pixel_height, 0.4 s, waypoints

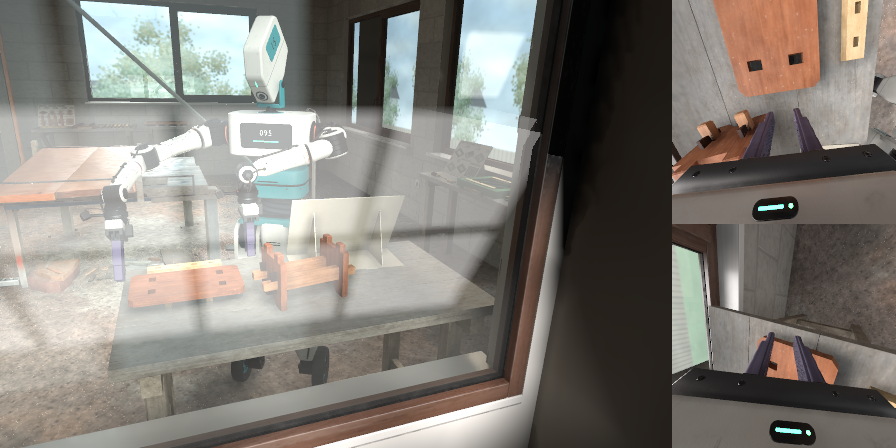R -642 586 1266, 16 88 -45, -29 48 83, 36. L -272 543 1405, 0 100 1, -34 -1 94, 36. Base. Camera 668, 1 30 95, 100 -2 0

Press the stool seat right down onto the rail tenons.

R115279073497499500500 L248267062499500500500 B500500500
